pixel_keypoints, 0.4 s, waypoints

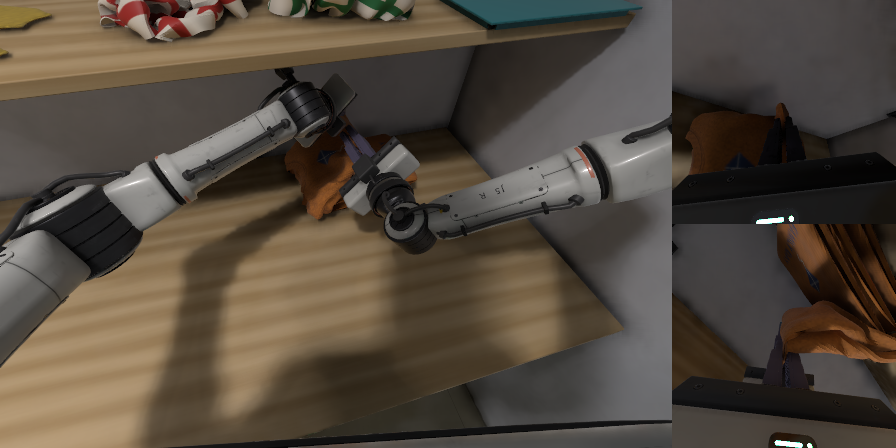R 27 -176 570, -31 -71 64, -68 63 37, 6. L 2 -249 650, 19 -33 92, 68 -63 -37, 7. Base. Head -3 52. Camera 1293, 0 -62 -78

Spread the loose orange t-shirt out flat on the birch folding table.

R538421503517361504510373500 L489333501504330504498340499 B500500500
